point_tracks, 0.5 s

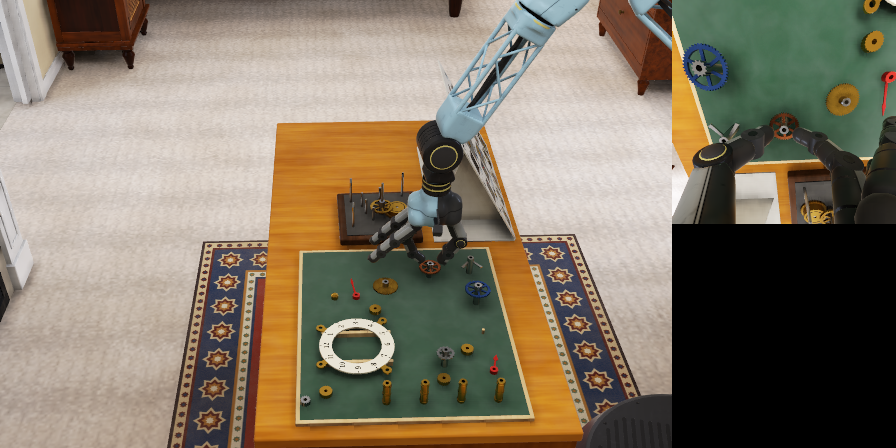R 207 68 1773, 1 80 61, -100 -4 7, 24, tips 0 -25 176, 30 124 158, 0 22 177, -30 124 158. Camera 1205, -1 -79 -61
0: (433.5, 209.7, 1.700)
1: (440.2, 254.7, 1.771)
2: (419.9, 253.7, 1.774)
3: (0.000, -0.025, 0.176)
4: (0.030, 0.124, 0.158)
5: (0.000, 0.022, 0.177)
6: (-0.030, 0.124, 0.158)

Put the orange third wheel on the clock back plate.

0: (432.6, 213.8, 1.709)
1: (438.1, 258.3, 1.780)
2: (420.1, 257.4, 1.783)
3: (0.000, -0.023, 0.175)
4: (0.030, 0.123, 0.159)
5: (0.000, 0.017, 0.177)
6: (-0.030, 0.123, 0.158)
